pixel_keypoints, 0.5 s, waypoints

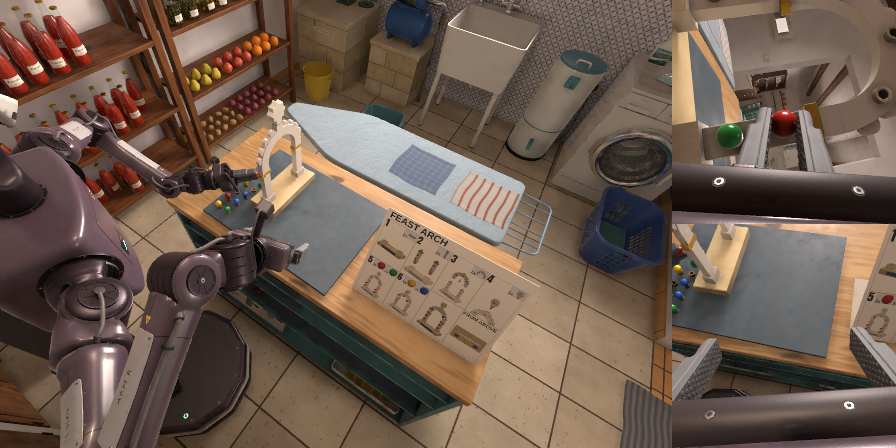R -124 35 701, 18 -13 98, 95 29 -13, 110. L -282 -171 1117, 99 -13 -4, -9 -39 -92, 20. Base. Camera 968, 6 -58 -81

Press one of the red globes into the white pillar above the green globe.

R419540499 L384433499417423507419427491 B500500500
